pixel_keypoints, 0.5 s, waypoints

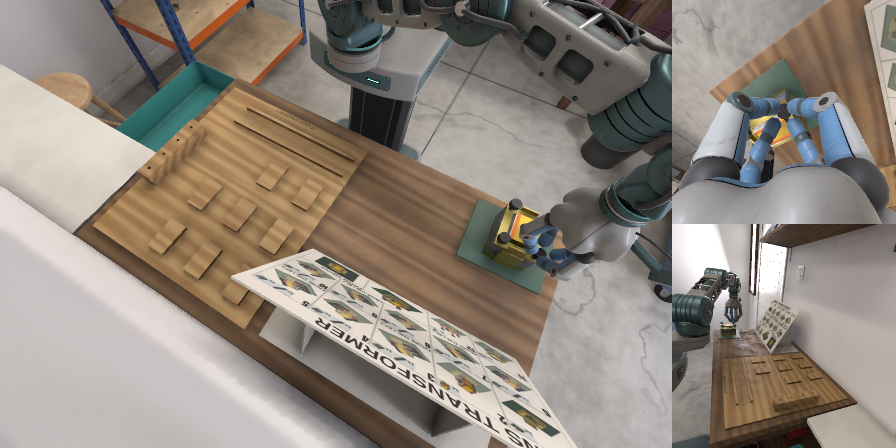R 363 46 550, -1 42 91, -95 -28 12, 20, tips 0 -20 157, 19 0 157, 0 19 157, -19 0 157. Base. Camera 617, 1 -42 -91

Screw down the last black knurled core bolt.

R758494506711525522701553487t500497500i503500500m500503500r497500500 B500500500
